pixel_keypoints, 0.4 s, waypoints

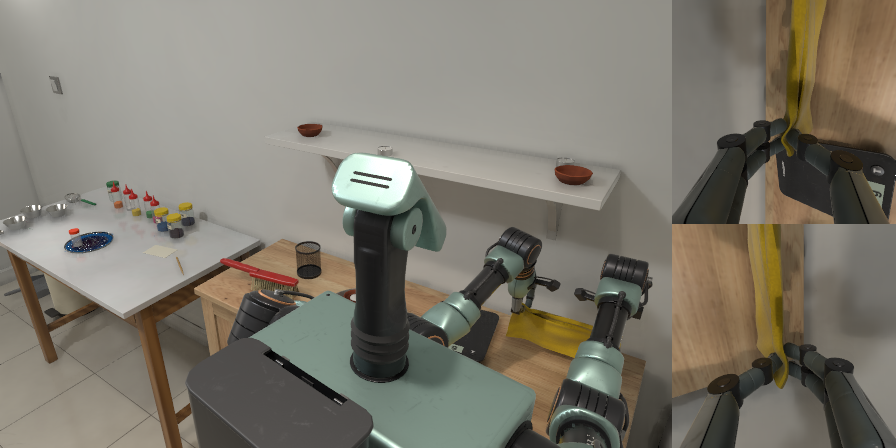R 621 246 1108, 29 63 72, 51 -74 44, 0, tips 0 -9 145, 12 7 147, -12 8 147. L 464 198 1216, 31 63 71, -51 74 -44, 0, tips 0 11 145, 12 -5 148, -12 -5 147. Base. Camera 834, -2 -90 -43

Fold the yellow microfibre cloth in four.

R776634495769682492771671492t500522488i500482491m500482491 L678588500680637494683627494t500480490i500518491m500517491 B500499500
